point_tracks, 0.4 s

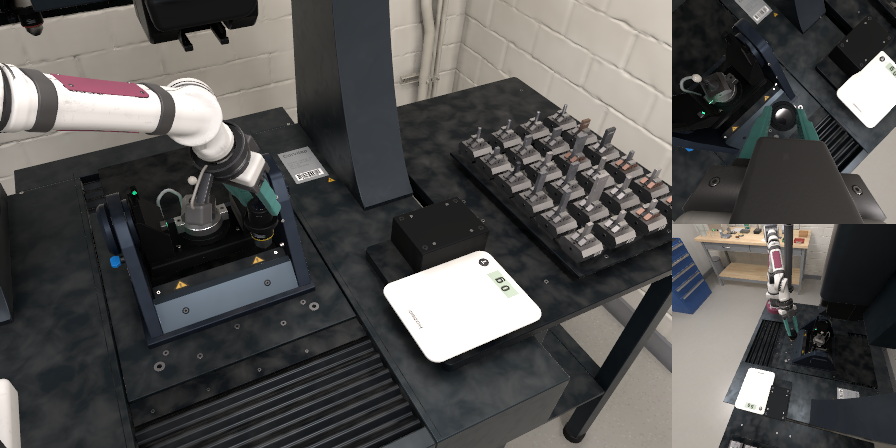R -111 -31 803, 17 36 92, 91 29 -28, 35. Camera 749, 0 -73 -69
0: (230.2, 164.3, 0.693)
1: (242.3, 196.5, 0.811)
2: (275.6, 207.1, 0.795)

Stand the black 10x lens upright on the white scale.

0: (305.4, 180.5, 0.699)
1: (317.9, 213.6, 0.814)
2: (343.0, 226.1, 0.795)
